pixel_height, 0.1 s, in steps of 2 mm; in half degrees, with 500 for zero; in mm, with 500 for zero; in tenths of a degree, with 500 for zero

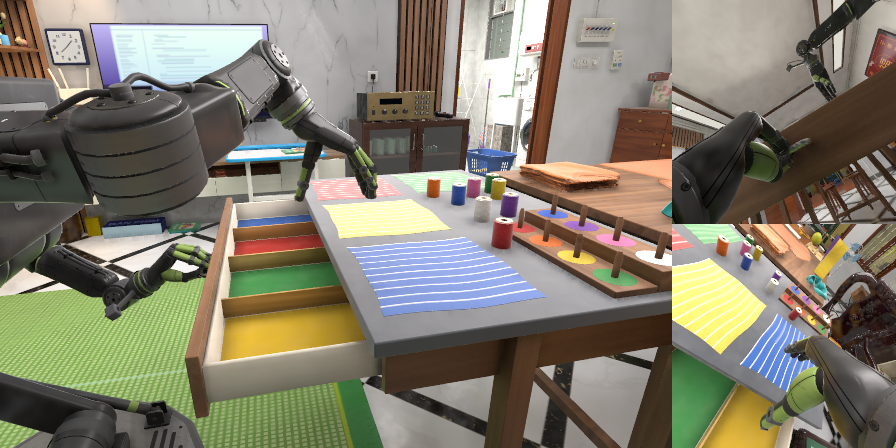R -7 169 639, 0 100 0, 98 0 21, 96, tips 15 -12 123, 21 106 124, 4 106 125, -13 107 122, -28 104 102. L -303 378 792, 98 17 5, -17 98 -1, 0, tips 16 -40 122, 21 -49 125, 6 -45 122, -12 -47 122, -29 -51 110. Base. Camera 1041, -1 33 94, 100 2 0

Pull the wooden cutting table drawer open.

R333191436500500500500 L201266332500500500500t505464480i497524487m499505497r500500500l502503499 B500500500
